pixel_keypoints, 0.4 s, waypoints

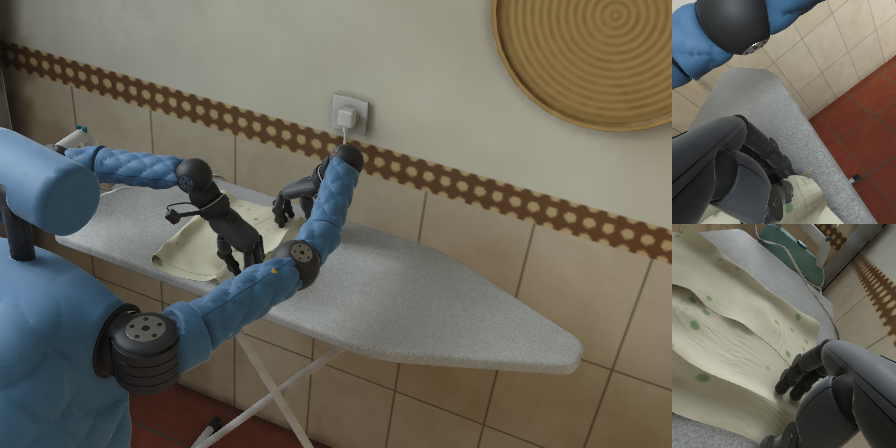R -91 2 1822, -7 82 57, -86 -34 38, 46, tips 17 17 123, 26 76 125, 6 82 125, -15 78 121. L -198 102 1662, -5 83 56, -92 -26 29, 0, tips 17 -47 118, 25 -60 124, 6 -62 125, -13 -55 121. Camera 1930, 7 -82 -56

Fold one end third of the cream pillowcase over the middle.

R462434500471508501448495499t500504500i500497500m500495500r500495500 L402502500399572500408576500t506470481i498526488m500518493r500502500
